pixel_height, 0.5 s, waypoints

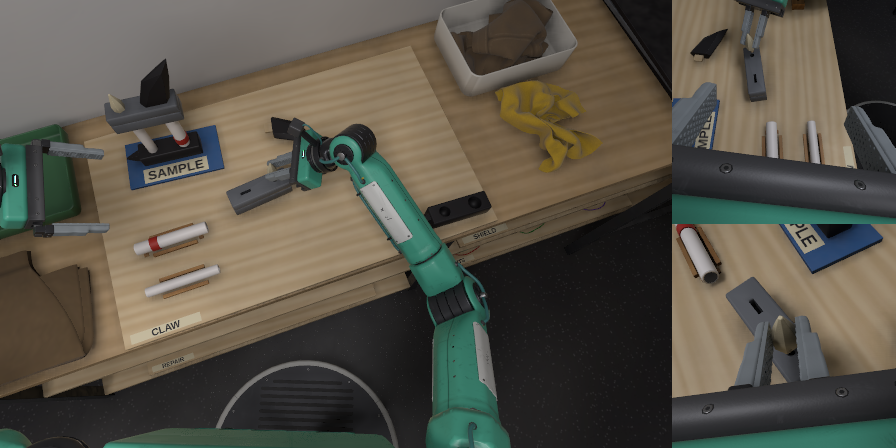R -130 888 433, -79 60 6, 7 -1 100, 20. L -367 656 285, 76 61 21, 17 12 -98, 110. Base. Camera 1002, 0 94 33, 100 0 0

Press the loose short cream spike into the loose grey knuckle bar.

R273171102504501501480 L096189346500500500500 B500501500
